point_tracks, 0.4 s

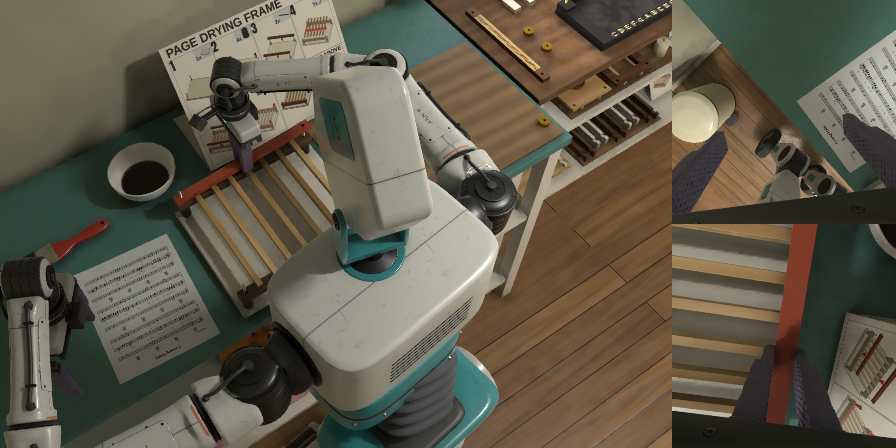R -202 -138 1694, 2 54 84, -55 -69 46, 21. L -436 220 1327, 2 54 84, -2 -84 54, 128. Base. Camera 1438, -2 -55 -84
0: (235.6, 123.9, 1.593)
1: (247.2, 165.9, 1.684)
2: (237.8, 153.5, 1.703)
10: (57.0, 320.9, 1.227)
11: (85.8, 312.7, 1.368)
12: (72.4, 393.3, 1.287)
base: (0.000, 0.000, 0.000)

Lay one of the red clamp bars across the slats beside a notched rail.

0: (236.2, 123.1, 1.594)
1: (246.7, 163.9, 1.687)
2: (239.3, 154.3, 1.702)
10: (56.9, 320.4, 1.227)
11: (85.7, 312.3, 1.368)
12: (72.3, 392.8, 1.288)
